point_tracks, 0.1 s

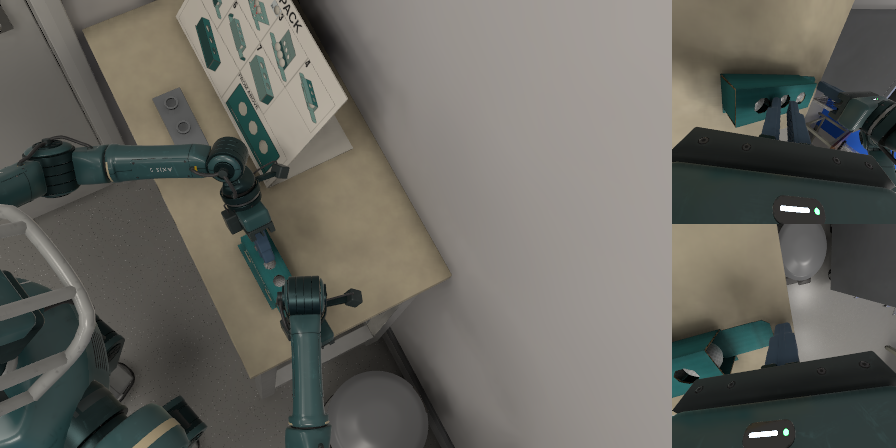R -49 205 1459, 0 44 90, 50 78 -38, 0. L -128 53 1453, 25 77 59, 42 46 -78, 11. Base. Camera 1478, 8 -29 -95
0: (305.6, 312.9, 1.351)
1: (305.4, 330.3, 1.463)
2: (310.7, 339.4, 1.456)
10: (243.7, 200.1, 1.383)
11: (267.8, 255.9, 1.441)
12: (261.9, 247.8, 1.465)
base: (0.000, 0.000, 0.000)

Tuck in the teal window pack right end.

0: (305.4, 312.8, 1.360)
1: (305.3, 330.5, 1.471)
2: (310.6, 339.5, 1.463)
10: (244.4, 202.9, 1.392)
11: (268.0, 258.3, 1.451)
12: (261.7, 249.7, 1.476)
